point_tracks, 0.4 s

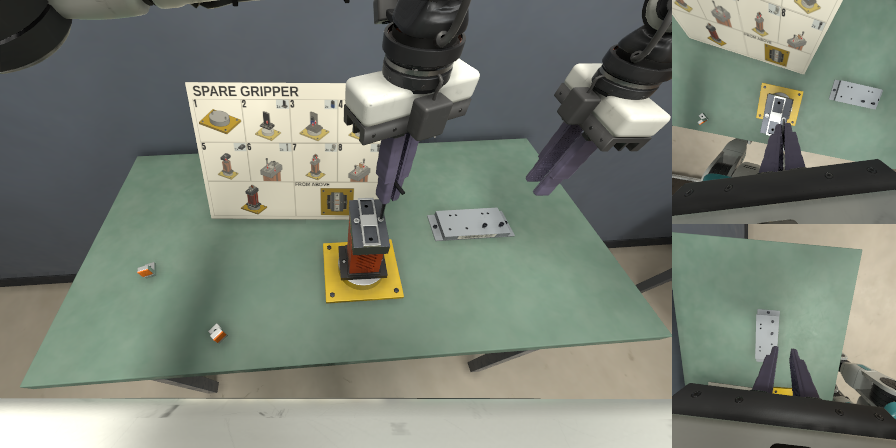R 351 -73 479, 0 58 81, 0 81 -58, 22. L 75 -47 403, 0 58 81, 91 -34 25, 4. Base. Head 0 54. Camera 1358, 0 -58 -81
0: (591.3, 118.6, 0.382)
1: (534.3, 172.1, 0.491)
2: (544.7, 189.6, 0.467)
10: (404.3, 116.0, 0.306)
11: (394.4, 187.7, 0.406)
12: (379.8, 192.9, 0.400)
base: (0.000, 0.000, 0.000)
head: (0.001, 0.949)

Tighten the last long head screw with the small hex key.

0: (591.3, 118.3, 0.381)
1: (534.3, 171.9, 0.491)
2: (544.7, 189.4, 0.467)
10: (404.2, 114.1, 0.306)
11: (388.9, 183.8, 0.409)
12: (386.5, 193.7, 0.398)
head: (0.002, 0.947)
